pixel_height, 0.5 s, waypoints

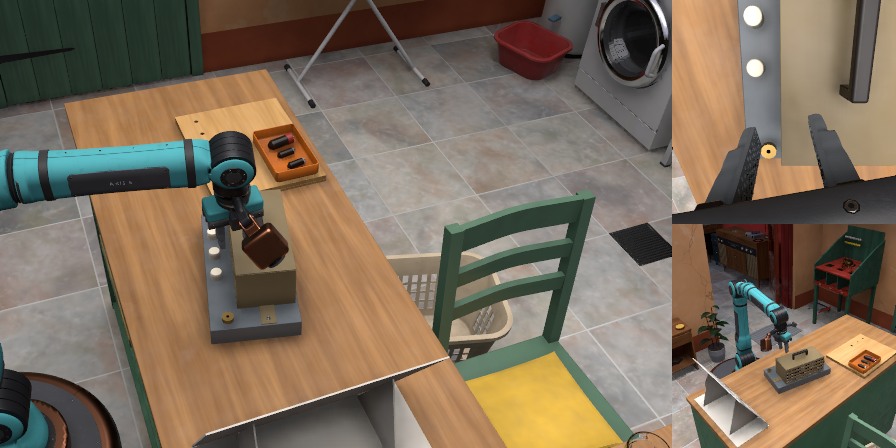R -148 1111 1157, -2 99 12, 92 -3 39, 41. Base. Camera 1312, 4 67 74, 100 -5 0

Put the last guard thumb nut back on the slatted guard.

R229301119515525508497 B500500501
